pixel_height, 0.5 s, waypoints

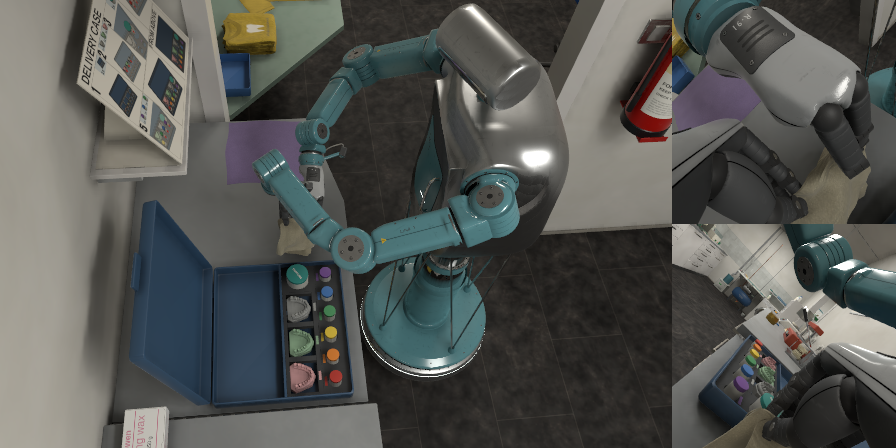R -8 1335 871, -5 90 -44, 2 -43 -90, 1, tips 14 35 125, 21 51 126, 4 51 127. L -80 1337 872, 5 89 -44, -3 -44 -90, 1, tips 16 -33 124, 21 -48 125, 4 -49 124. Base. Camera 1454, 3 84 54, 100 -4 0

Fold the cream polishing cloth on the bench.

R313214093500500500499t502513496i499494497m500494497 L286213092500500500499t500490497i499507498m500502499 B500500500
